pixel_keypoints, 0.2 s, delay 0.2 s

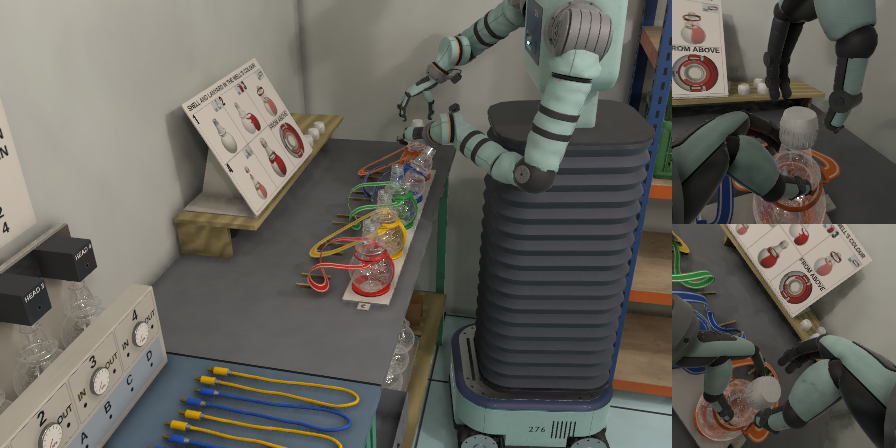R 225 -299 1839, 4 88 47, -100 1 6, 57, tips 11 4 104, 21 73 105, 5 74 105. L 227 -233 1869, 16 21 97, 97 15 -19, 40, tips 13 -11 105, 19 -59 105, 5 -68 105. Base. Camera 1596, -5 -88 -47

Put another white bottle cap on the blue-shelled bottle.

R567251493579315494555317493t501501500i500500500m500500500 L577355501586379501571376500t503459485i498520493m499519494 B500500500
